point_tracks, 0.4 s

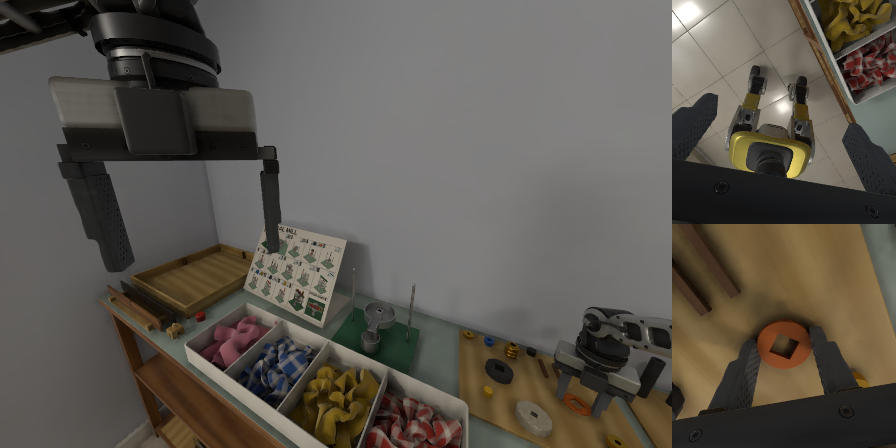R 544 398 504, 0 95 30, 72 21 -67, 44. L -119 19 199, 0 95 30, 96 -9 28, 110. Base. Camera 1393, 0 -95 -30
0: (595.2, 358.4, 0.468)
1: (557.1, 389.7, 0.525)
2: (598.2, 410.7, 0.483)
10: (171.2, 91.9, 0.163)
11: (276.2, 236.8, 0.217)
12: (110.3, 253.8, 0.181)
base: (0.000, 0.000, 0.000)

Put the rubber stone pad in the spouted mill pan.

0: (588.1, 331.0, 0.460)
1: (553.0, 367.8, 0.512)
2: (587.7, 382.5, 0.479)
10: (170.9, 91.7, 0.163)
11: (276.0, 236.7, 0.217)
12: (109.9, 253.8, 0.181)
